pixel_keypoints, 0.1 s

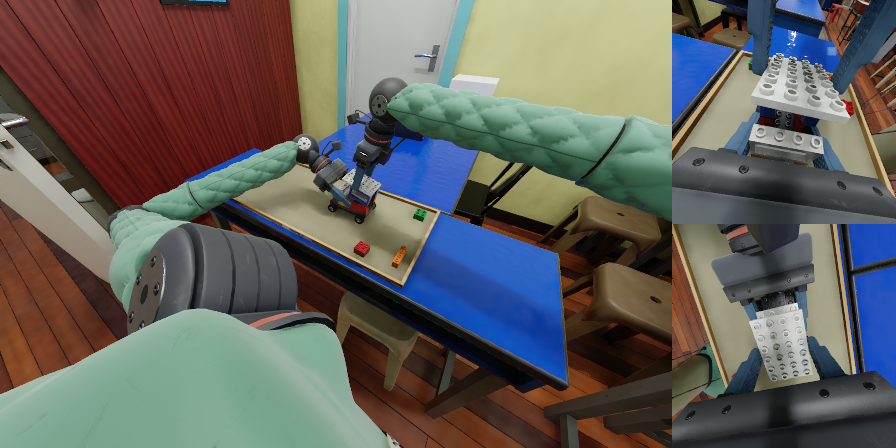R 75 -126 629, -19 63 76, 55 -57 61, 63. L 54 -84 687, 72 70 0, -55 57 -61, 63. Camera 1219, 0 -73 -68

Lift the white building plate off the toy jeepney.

R540370490520438496532421487 L489417501510467504522449496
